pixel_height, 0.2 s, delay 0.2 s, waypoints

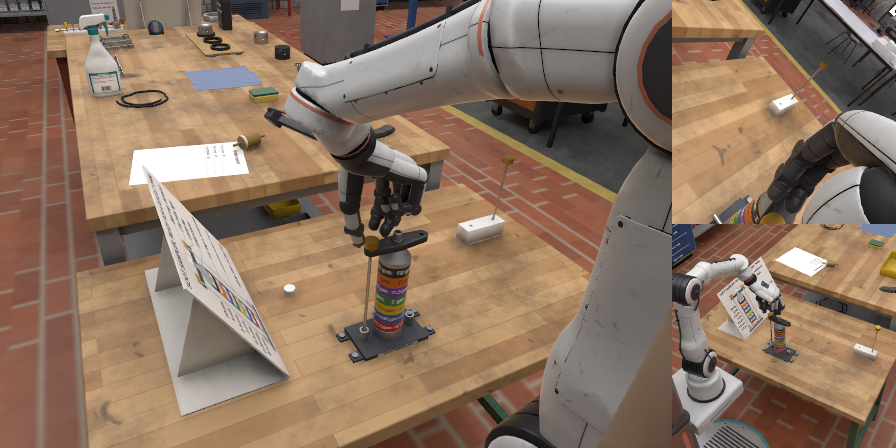R 70 459 688, 1 100 -1, 67 0 74, 33, tips 21 39 176, 34 94 178, 9 94 178, -14 57 94, -31 55 84. Base. Camera 725, 2 55 84, 100 -3 0

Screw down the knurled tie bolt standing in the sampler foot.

R369229267501465501501t500500500i500500499m500500500l500501500 B500500500
